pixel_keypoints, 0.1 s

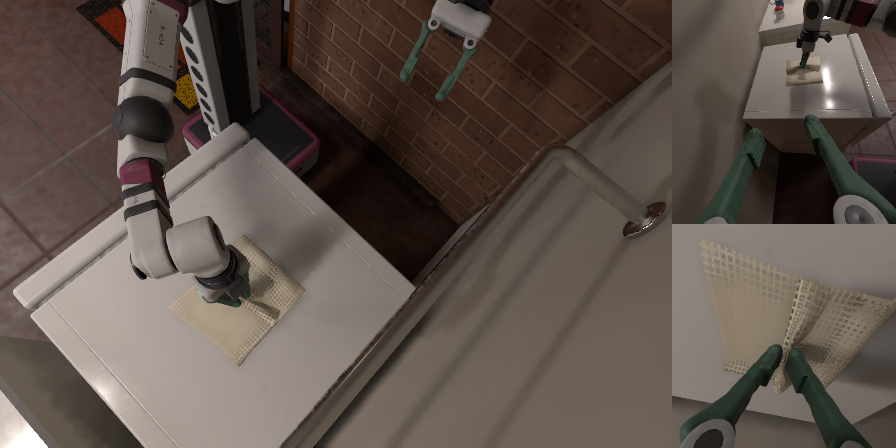R -181 130 758, 5 49 87, 67 -67 33, 7. L 145 -231 671, -46 84 30, -87 -49 5, 50. Camera 1669, 13 -33 -93

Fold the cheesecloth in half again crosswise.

R378572499394616500402603498 L628178500
